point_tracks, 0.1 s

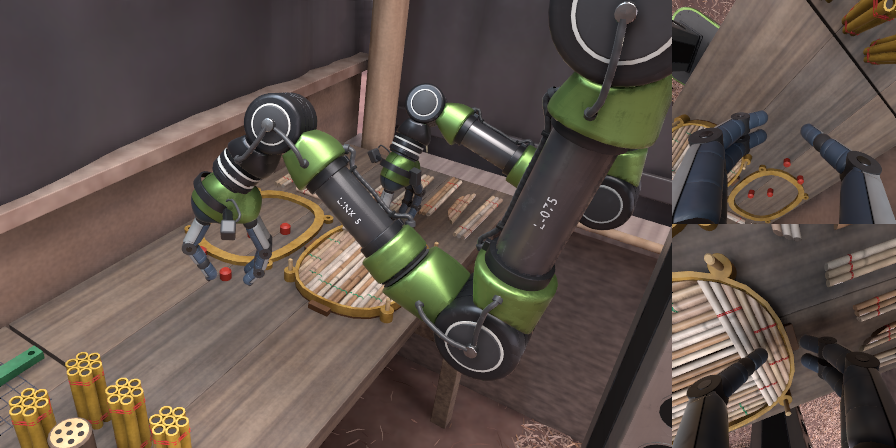R 127 -14 1213, 4 76 64, 71 -47 52, 35, tips 0 -26 145, 12 25 146, -12 26 146. L -149 65 842, -5 85 53, -100 0 -10, 36, tips 0 27 145, 12 -26 147, -12 -26 146. Base. Camera 675, 5 -85 -53
0: (399.3, 167.2, 1.135)
1: (388.5, 222.3, 1.198)
2: (406.1, 209.6, 1.227)
3: (0.000, -0.026, 0.145)
4: (0.012, 0.025, 0.146)
5: (-0.012, 0.026, 0.146)
10: (225.7, 195.0, 0.779)
11: (209.1, 269.3, 0.839)
12: (249.3, 269.1, 0.845)
13: (0.000, 0.027, 0.145)
14: (0.012, -0.026, 0.147)
15: (-0.012, -0.026, 0.146)
base: (0.000, 0.000, 0.000)

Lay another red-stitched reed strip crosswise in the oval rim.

0: (408.7, 157.9, 1.161)
1: (394.8, 211.8, 1.224)
2: (416.0, 202.5, 1.247)
10: (225.6, 195.1, 0.779)
11: (208.8, 269.4, 0.840)
12: (249.3, 269.3, 0.845)
13: (0.000, 0.026, 0.145)
15: (-0.012, -0.027, 0.147)
